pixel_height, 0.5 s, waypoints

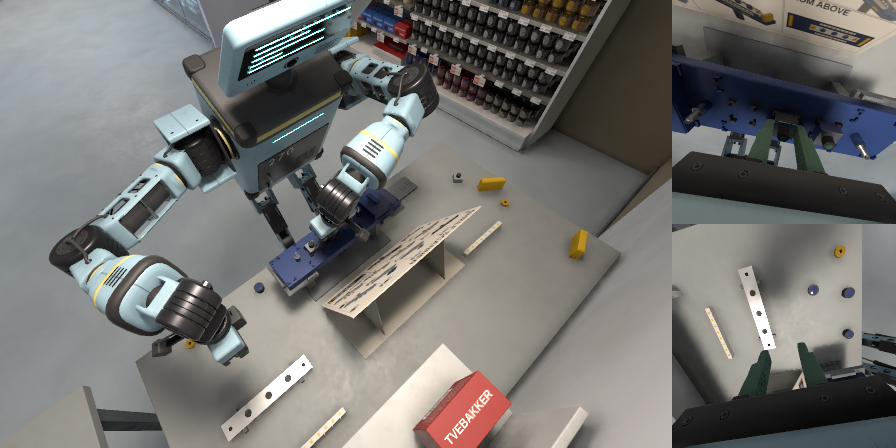R -249 644 149, 0 100 0, -63 0 77, 38. L -68 710 452, -18 96 22, -77 0 -64, 29. Base. Camera 887, -6 83 56, 100 7 0

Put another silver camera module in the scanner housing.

R236342243 L328232171500500500517 B500500500
